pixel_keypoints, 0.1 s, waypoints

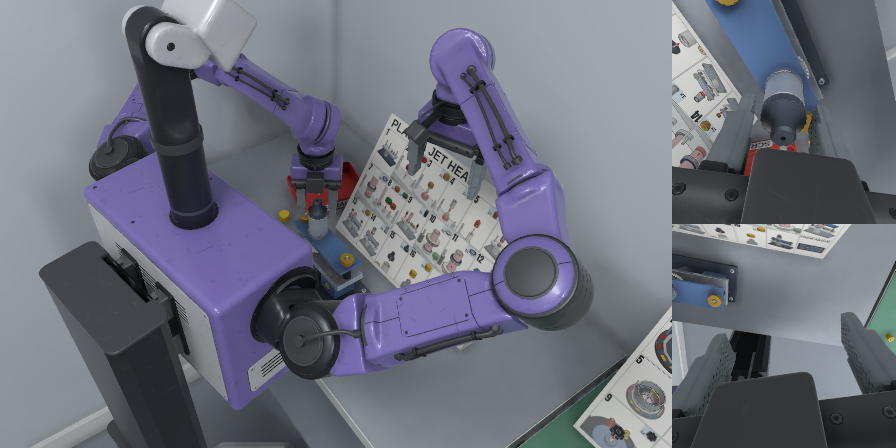R 173 -75 982, 0 72 70, 83 39 -40, 94. L -37 -31 1222, 0 72 70, -100 -3 3, 48. Base. Camera 1014, 0 -72 -70

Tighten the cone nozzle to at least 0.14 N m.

R616335500 L480405501471489483491461518 B500500500
